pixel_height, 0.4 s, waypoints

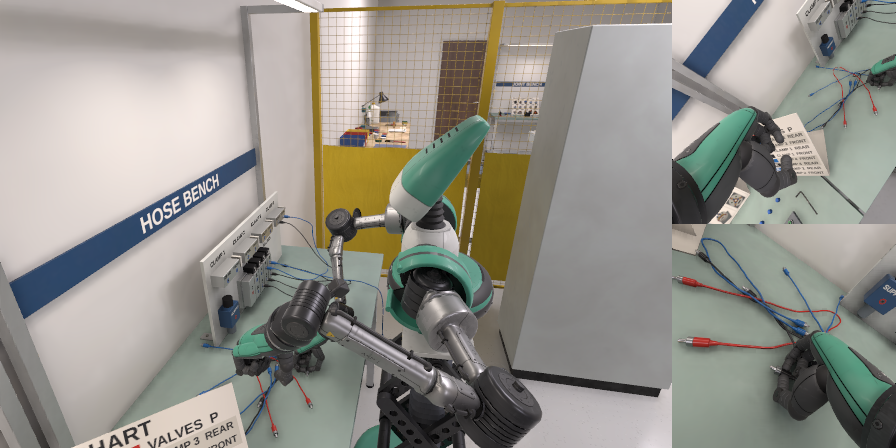R -94 891 892, -1 98 -21, -100 -1 0, 0, tips 18 36 105, 19 56 107, 7 43 70, -10 41 62, -21 39 56. L -117 506 500, 0 100 0, 81 0 -59, 10, tips 17 -29 107, 18 -65 108, 6 -44 74, -10 -40 66, -21 -39 60. Base. Camera 886, 0 40 92, 100 1 0

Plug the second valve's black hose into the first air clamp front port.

R306366021501500499500t502518488i504482487m500500495r500500496l500501497 L270375380499500500499t500500499i500500500m500500500r499500500l500499500 B500500500
